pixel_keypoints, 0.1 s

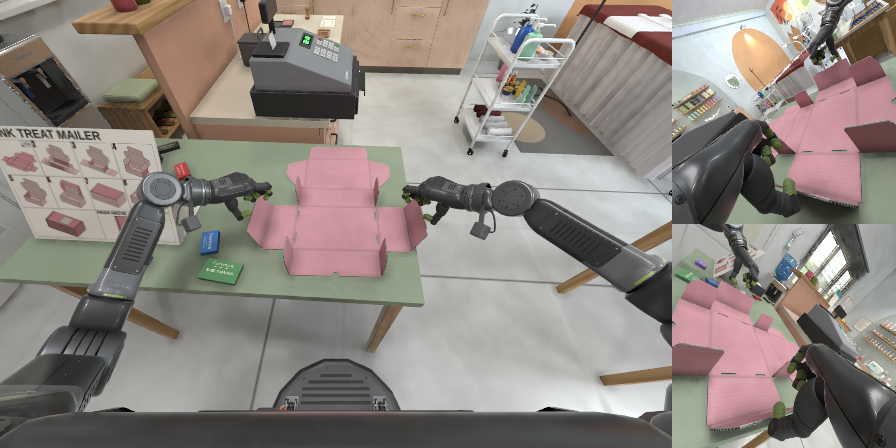R 206 -36 657, -29 37 88, -74 -67 4, 29, tips 16 17 107, 16 77 108, 6 44 74, -10 40 66, -21 39 59. L -202 -45 662, 31 39 87, -77 64 -1, 29, tips 16 -16 107, 16 -77 107, 6 -44 74, -10 -40 66, -21 -39 60. Base. Head 0 52. Camera 601, 0 -60 -80

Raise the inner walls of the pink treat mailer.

R630449512604491509590473513t501500499i500501500m500500500r500500500l500500501 L370441513397484512409469514t501500500i500500500m500500499r500500500l500500500 B500500500 E500500
